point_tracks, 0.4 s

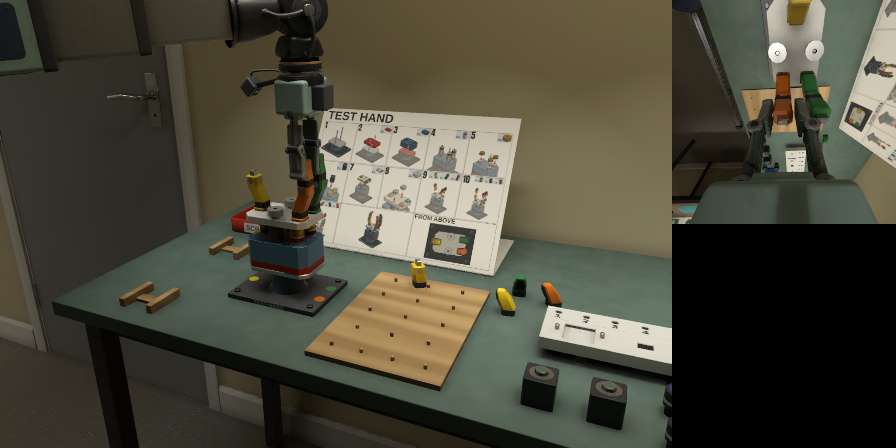R -49 -89 880, 2 94 34, 46 -32 83, 27. Base. Camera 456, -2 -94 -35
0: (300.1, 87.2, 0.839)
1: (295.7, 169.6, 0.860)
2: (310.9, 162.6, 0.900)
base: (0.000, 0.000, 0.000)

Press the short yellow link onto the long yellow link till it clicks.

0: (303.6, 27.7, 0.809)
1: (291.1, 113.5, 0.838)
2: (317.4, 110.8, 0.864)
